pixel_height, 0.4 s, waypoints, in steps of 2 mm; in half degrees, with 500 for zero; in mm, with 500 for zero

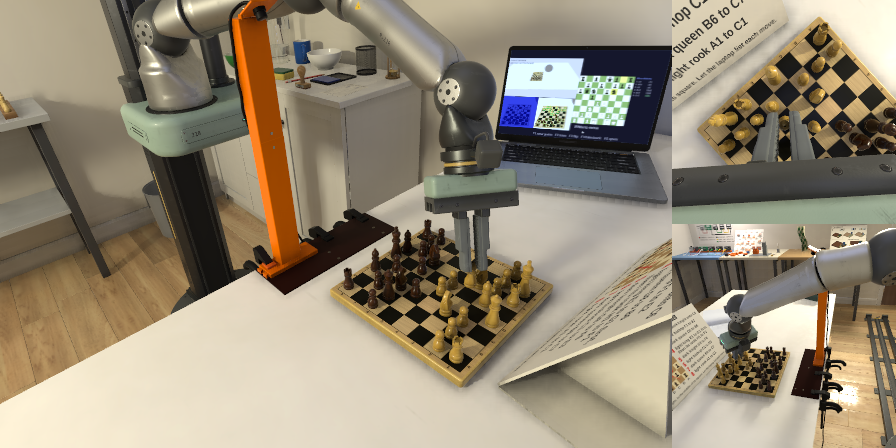R 162 354 449, 3 91 -40, -100 0 -8, 10. Camera 1169, -4 53 85, 100 7 0

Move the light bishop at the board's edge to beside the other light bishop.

R470268401500500500499
